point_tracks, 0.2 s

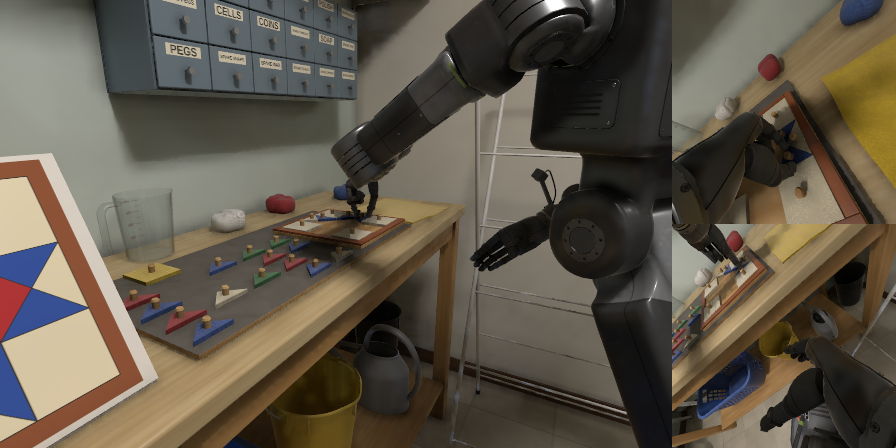R 359 73 913, -71 58 -40, -36 20 91, 96, tips 15 -12 123, 21 106 124, 4 106 125, -13 107 122, -28 104 102. L 74 -34 1120, 1 97 26, 86 12 -50, 11, tips 15 -29 125, 15 -66 125, 6 -44 71, -10 -40 63, -21 -40 57. Base. Camera 305, -1 -97 -26
0: (519.7, 224.6, 0.962)
1: (511.6, 251.9, 0.860)
2: (475.1, 258.2, 0.966)
3: (0.015, -0.012, 0.123)
4: (0.021, 0.106, 0.124)
5: (0.004, 0.106, 0.125)
6: (-0.013, 0.107, 0.122)
7: (-0.028, 0.104, 0.102)
10: (361.7, 167.9, 1.089)
11: (366.5, 211.5, 1.112)
12: (356.6, 210.3, 1.127)
13: (0.015, -0.029, 0.125)
14: (0.015, -0.066, 0.125)
15: (0.006, -0.044, 0.071)
16: (-0.010, -0.040, 0.063)
17: (-0.021, -0.040, 0.057)
base: (0.000, 0.000, 0.000)

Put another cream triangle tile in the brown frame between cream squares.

0: (519.7, 224.5, 0.962)
1: (511.6, 251.9, 0.861)
2: (475.1, 258.2, 0.966)
10: (361.6, 167.7, 1.089)
11: (366.4, 211.3, 1.112)
12: (356.5, 210.2, 1.127)
14: (0.015, -0.065, 0.126)
15: (0.006, -0.044, 0.074)
16: (-0.010, -0.040, 0.065)
17: (-0.021, -0.040, 0.059)
